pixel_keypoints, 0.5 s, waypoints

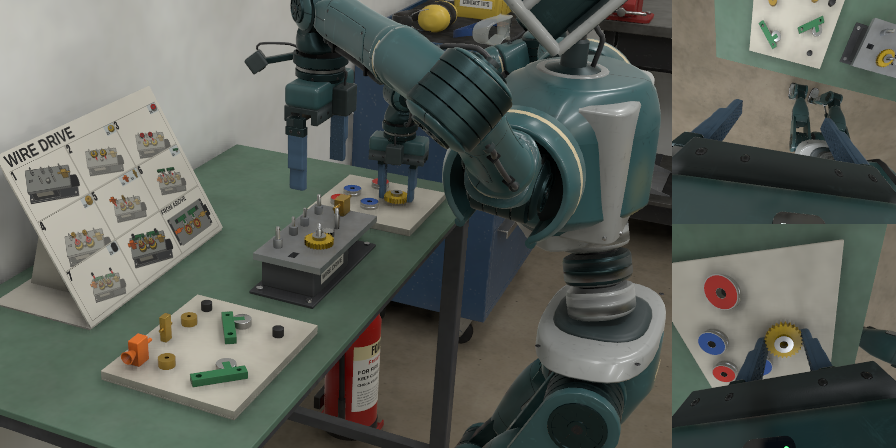R 122 -61 2013, -2 91 41, 95 15 -27, 47. L -23 -77 1313, -3 91 41, 42 -37 83, 110. Base. Camera 791, 3 -91 -41

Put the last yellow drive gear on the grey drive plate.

R563320484546404483574410485 L484279500
